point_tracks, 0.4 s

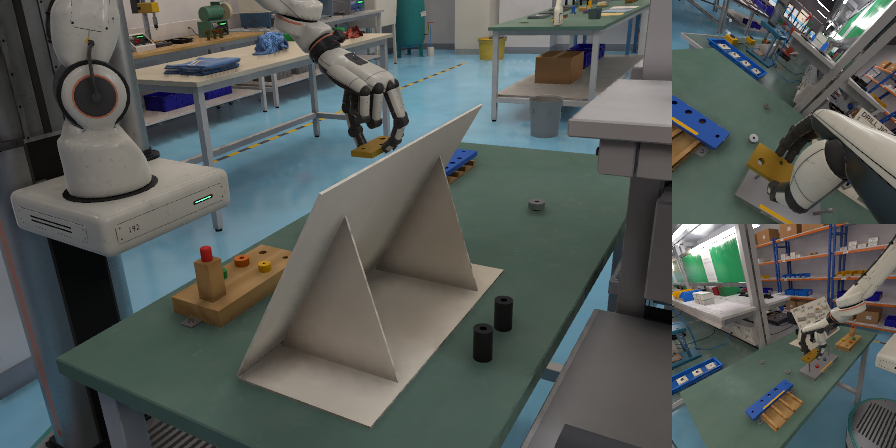R 82 -166 1269, 13 93 33, 83 8 -56, 42, tips 21 31 176, 33 94 178, 9 95 177, -14 60 79, -31 60 72. Base. Camera 465, -7 -92 -37
0: (369.1, 79.7, 1.229)
1: (362.7, 140.1, 1.286)
2: (389.5, 140.4, 1.252)
3: (0.021, 0.031, 0.176)
4: (0.033, 0.094, 0.178)
5: (0.009, 0.095, 0.177)
6: (-0.014, 0.060, 0.079)
7: (-0.031, 0.060, 0.072)
base: (0.000, 0.000, 0.000)

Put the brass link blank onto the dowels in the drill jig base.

0: (354.3, 108.5, 1.179)
1: (351.4, 170.3, 1.232)
2: (372.3, 171.2, 1.205)
3: (0.023, 0.056, 0.170)
4: (0.032, 0.081, 0.174)
5: (0.008, 0.083, 0.173)
6: (-0.015, 0.061, 0.079)
